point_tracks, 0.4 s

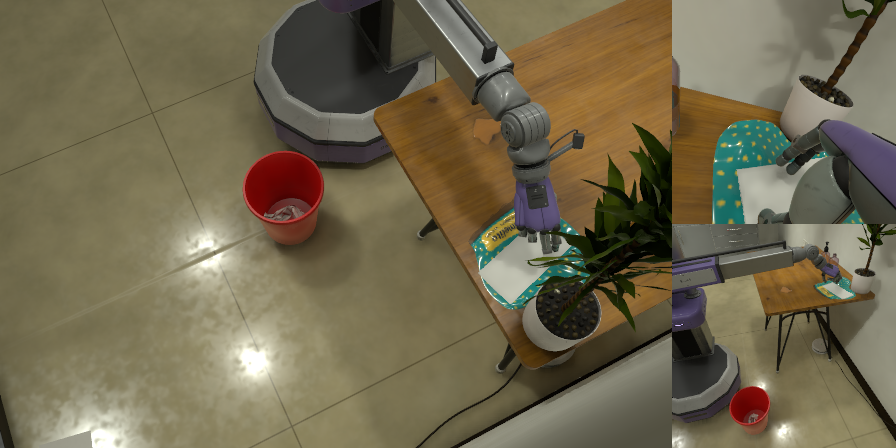R 403 16 1203, 30 45 84, 1 88 -48, 47, tips 15 17 122, 24 79 123, 6 79 123, -9 32 78, -19 32 71. Camera 1907, -2 -40 -92
0: (545.3, 201.0, 1.103)
1: (543.4, 216.1, 1.219)
2: (549.6, 247.3, 1.187)
3: (0.015, 0.017, 0.122)
4: (0.024, 0.079, 0.123)
5: (0.006, 0.079, 0.123)
6: (-0.009, 0.032, 0.078)
7: (-0.019, 0.032, 0.071)

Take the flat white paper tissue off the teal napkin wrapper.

0: (544.2, 204.1, 1.111)
1: (542.2, 218.6, 1.228)
2: (548.6, 249.7, 1.196)
3: (0.015, 0.016, 0.122)
6: (-0.009, 0.031, 0.077)
7: (-0.018, 0.033, 0.071)
